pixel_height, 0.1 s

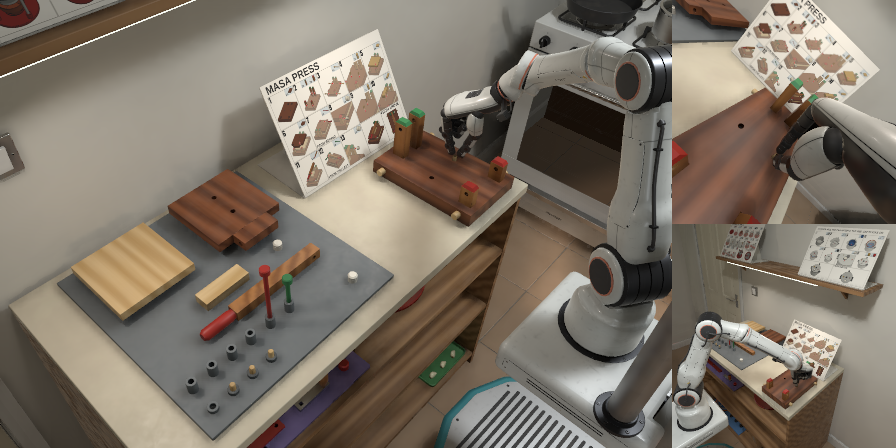R 322 994 1276, 0 100 0, -86 0 50, 0, tips 21 53 177, 23 77 179, 9 62 106, -14 57 94, -30 55 85. Base. Camera 1070, 0 71 71, 100 -1 0

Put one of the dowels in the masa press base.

R455150071t500505500i500496499m500500500r500500499l500501499 B500500500
